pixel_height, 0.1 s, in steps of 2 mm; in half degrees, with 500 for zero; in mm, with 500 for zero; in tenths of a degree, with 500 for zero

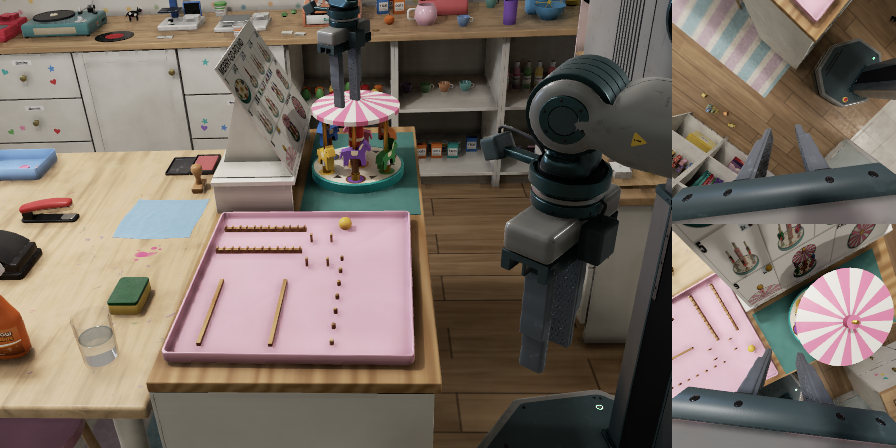R -2 547 1496, 0 100 0, 64 0 77, 44. L 192 475 551, 0 100 0, 71 0 71, 42. Base. Camera 1570, -3 50 86, 100 5 0

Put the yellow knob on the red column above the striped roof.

R344121494499447501500 L546344547500500500500 B500500500
